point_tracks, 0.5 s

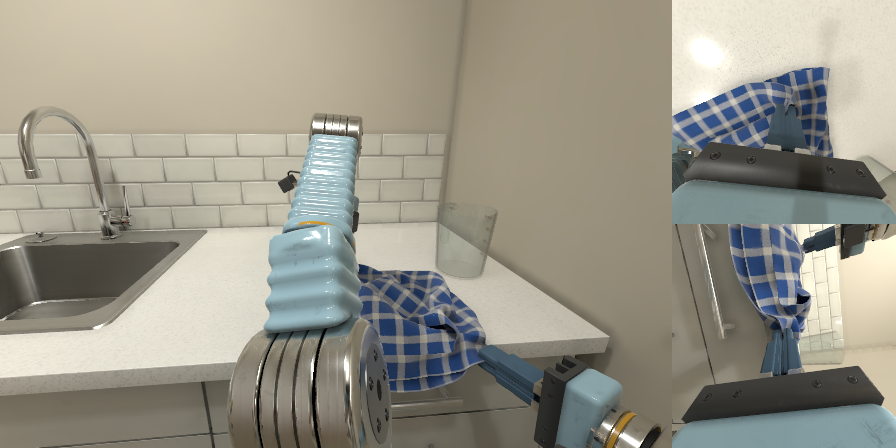R 213 185 394, -45 -19 87, -3 -97 -23, 3. L -14 67 536, -6 84 53, 62 -38 68, 2. Camera 1204, 0 -96 -29
0: (601.1, 429.8, 0.290)
1: (490.1, 365.3, 0.397)
2: (491.6, 351.0, 0.392)
10: (330.9, 201.9, 0.472)
11: (331.0, 256.3, 0.544)
12: (323.5, 261.8, 0.529)

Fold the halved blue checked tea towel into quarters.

0: (601.0, 430.2, 0.290)
1: (490.1, 364.6, 0.397)
2: (491.5, 351.9, 0.392)
10: (330.4, 204.5, 0.480)
11: (330.5, 258.6, 0.549)
12: (323.9, 263.7, 0.535)
